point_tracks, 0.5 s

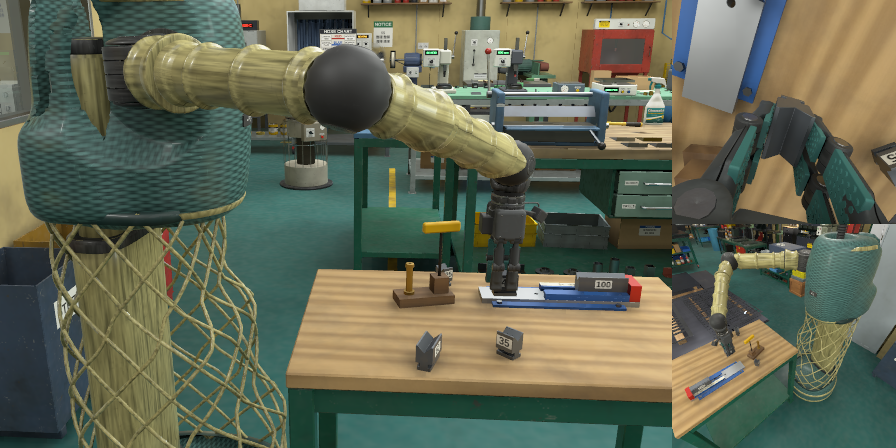R 328 106 1294, -1 96 29, -1 29 -96, 30. Base. Camera 563, -1 -96 -29
0: (505.2, 218.3, 1.259)
1: (497.4, 271.9, 1.318)
2: (503.2, 281.0, 1.270)
base: (0.000, 0.000, 0.000)

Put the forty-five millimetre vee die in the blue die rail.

0: (522.9, 210.8, 1.333)
1: (517.4, 264.1, 1.378)
2: (519.2, 267.5, 1.359)
